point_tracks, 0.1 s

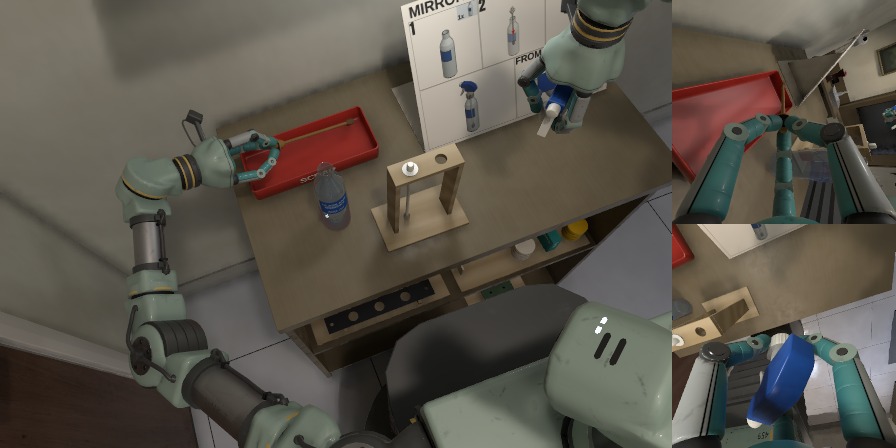R 318 -164 696, 10 42 90, 87 41 -28, 27, tips 0 -25 146, 18 10 146, -17 9 146. L -127 -146 914, 81 -34 48, 21 -59 -78, 6, tips 0 10 146, 10 -5 146, -10 -6 146. Base. Camera 883, -10 -41 -90
0: (585.7, 48.3, 0.588)
1: (538.8, 104.5, 0.703)
2: (571.3, 115.7, 0.689)
3: (0.000, -0.025, 0.146)
4: (0.018, 0.010, 0.146)
5: (-0.017, 0.009, 0.146)
10: (209.4, 164.1, 0.856)
11: (269.0, 141.2, 0.903)
12: (267.6, 150.9, 0.924)
13: (0.000, 0.010, 0.146)
14: (0.010, -0.005, 0.146)
15: (-0.010, -0.006, 0.146)
base: (0.000, 0.000, 0.000)

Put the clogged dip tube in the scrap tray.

0: (585.6, 48.4, 0.588)
1: (543.9, 106.3, 0.701)
2: (566.1, 113.9, 0.692)
3: (0.001, 0.006, 0.128)
4: (-0.013, -0.015, 0.119)
5: (0.011, -0.009, 0.127)
10: (210.3, 164.2, 0.860)
11: (269.5, 142.6, 0.910)
12: (268.4, 150.1, 0.925)
13: (0.000, -0.004, 0.138)
14: (-0.008, 0.004, 0.134)
15: (0.010, 0.005, 0.133)
